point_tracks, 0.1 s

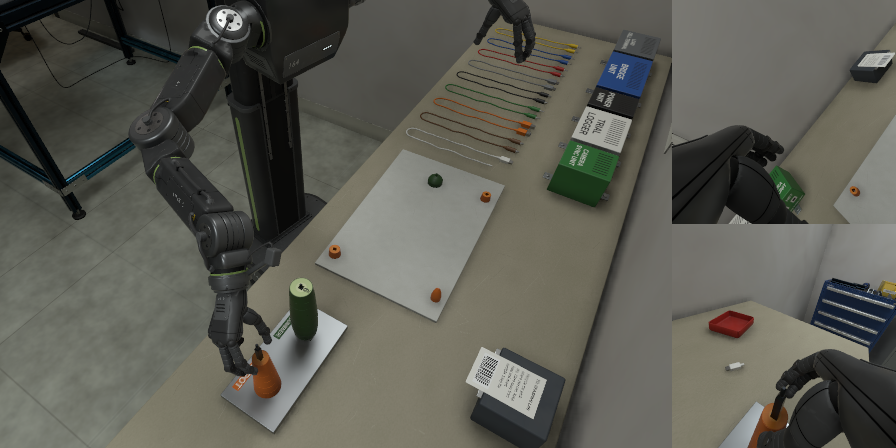R -126 209 742, 43 73 53, -39 68 -62, 43, tips 12 11 105, 20 67 106, 6 67 105, -8 34 55, -18 33 50. L 328 -353 928, 0 66 75, -71 -52 47, 81, tips 13 10 103, 18 -89 104, 3 -90 105, -11 -90 102, -24 -88 86. Base. Camera 828, 0 -67 -75
0: (214.7, 304.9, 0.679)
1: (266.3, 336.4, 0.762)
2: (246.7, 369.7, 0.723)
3: (0.012, 0.011, 0.105)
4: (0.020, 0.067, 0.106)
5: (0.006, 0.067, 0.105)
6: (-0.008, 0.034, 0.055)
7: (-0.018, 0.033, 0.050)
10: (515.4, -15.0, 0.839)
11: (476.6, 39.2, 0.952)
12: (520.5, 56.5, 0.905)
13: (0.013, 0.010, 0.103)
14: (0.018, -0.089, 0.104)
15: (0.003, -0.090, 0.105)
16: (-0.011, -0.090, 0.102)
17: (-0.024, -0.088, 0.086)
base: (0.000, 0.000, 0.000)

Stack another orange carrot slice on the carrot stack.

0: (208.3, 282.4, 0.641)
1: (263.4, 318.0, 0.724)
2: (242.6, 352.2, 0.685)
4: (0.019, 0.068, 0.106)
10: (515.4, -15.2, 0.839)
11: (476.6, 39.1, 0.952)
12: (520.5, 56.3, 0.905)
